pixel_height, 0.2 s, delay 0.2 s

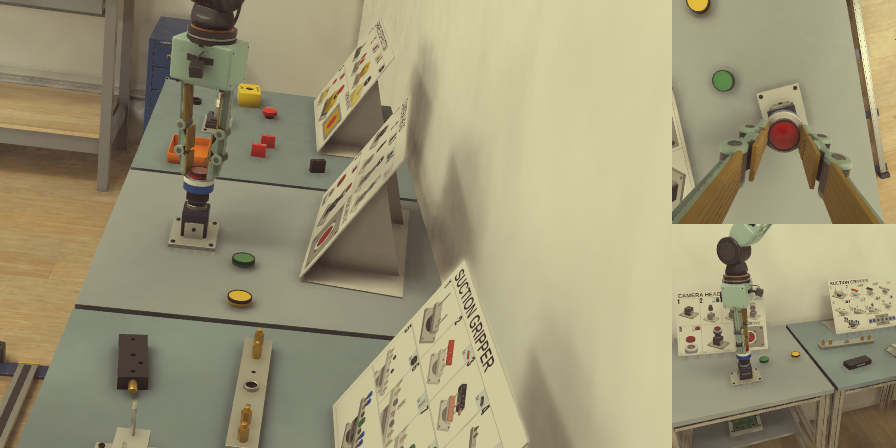R -161 703 1812, 0 100 0, -94 0 34, 41. Camera 856, 6 40 91, 99 -14 0

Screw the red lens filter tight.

R200162154500574500491
